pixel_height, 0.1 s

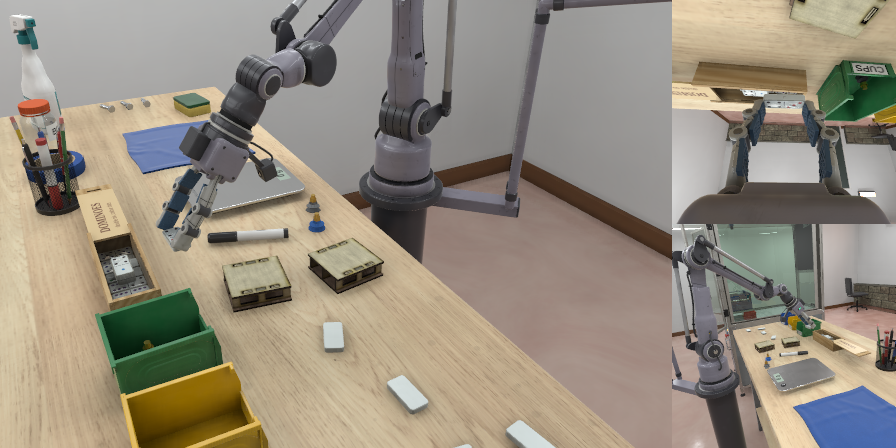R -222 419 700, -50 80 -32, 54 0 -84, 50. Camera 529, 0 51 86, 100 0 0

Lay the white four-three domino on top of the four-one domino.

R141221112500506500490
